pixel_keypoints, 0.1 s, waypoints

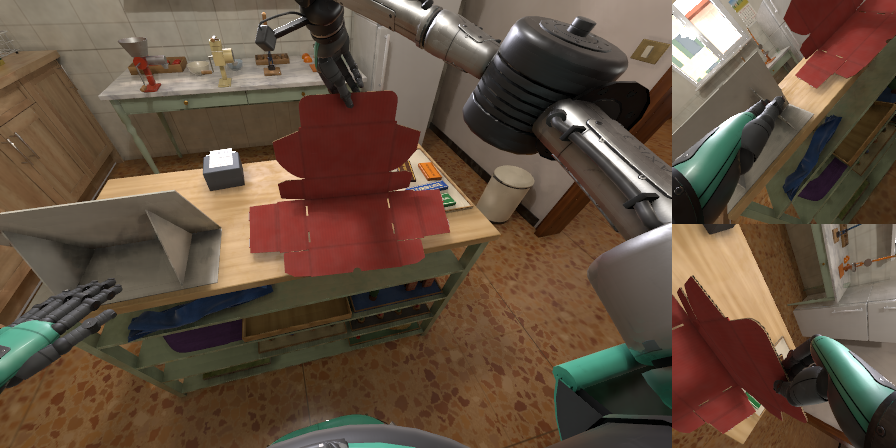R 24 -262 551, 51 65 56, -29 -48 83, 0, tips 16 40 124, 22 54 125, 4 50 125, -12 46 121, -27 49 109. L -388 202 404, 3 46 89, -15 88 -45, 29, tips 55 -104 74, 27 -143 97, 4 -153 102, -17 -144 98, -40 -123 85. Base. Head -14 44. Camera 1396, 1 -69 -72

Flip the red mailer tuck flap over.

R479228497512315497509314497t497526487i498486494m501491495r501498499l500500500 L162687500245713502261667497t500500500i499501501m500500500r500500500l500500500 B500500500 E501500
